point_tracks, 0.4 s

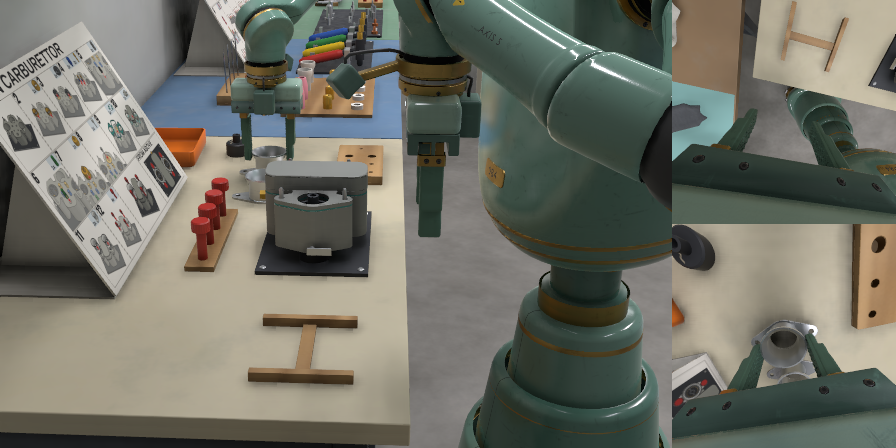R -111 -119 1459, 0 92 40, 100 2 -6, 58. L 91 -16 869, 1 92 40, 6 -40 91, 72. Base. Camera 529, -1 -92 -40
0: (265.6, 80.4, 1.411)
1: (245.0, 151.0, 1.461)
2: (291.6, 151.7, 1.457)
10: (431.5, 88.0, 0.821)
11: (425.5, 189.7, 0.911)
12: (428.8, 225.4, 0.827)
base: (0.000, 0.000, 0.000)

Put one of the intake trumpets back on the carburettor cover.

0: (268.4, 50.1, 1.376)
1: (248.7, 123.5, 1.426)
2: (293.4, 124.1, 1.422)
10: (431.9, 87.9, 0.820)
11: (425.8, 189.6, 0.911)
12: (429.1, 225.3, 0.827)
